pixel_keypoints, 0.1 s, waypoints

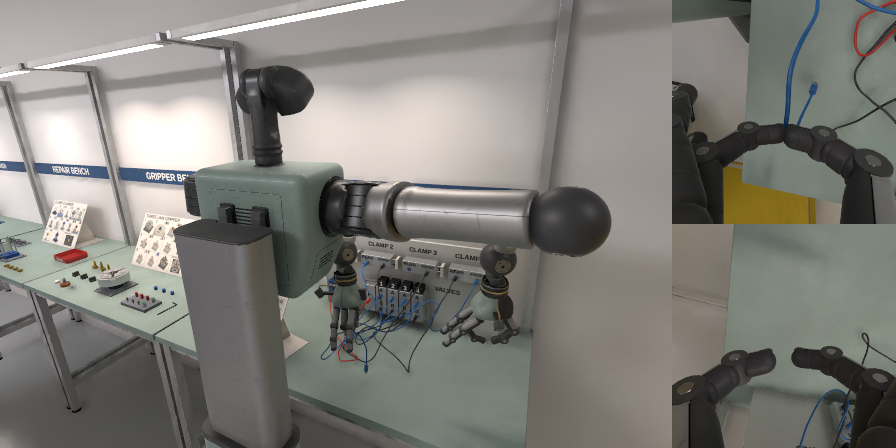R 375 293 900, 6 92 38, -99 0 16, 12, tips 0 -16 129, 23 102 129, 0 14 131, -23 103 129. L 44 305 1026, 10 98 17, 38 -19 90, 0, tips 0 9 129, 23 -78 145, 0 -5 132, -23 -78 145. Base. Camera 793, -5 -95 -31

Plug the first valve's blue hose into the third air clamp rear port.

R654614500654676501645675499t500500500i500500501m500500500r500500500 L515603496522660493519665494t500488492i500500500m500520484r500500500 B500500500
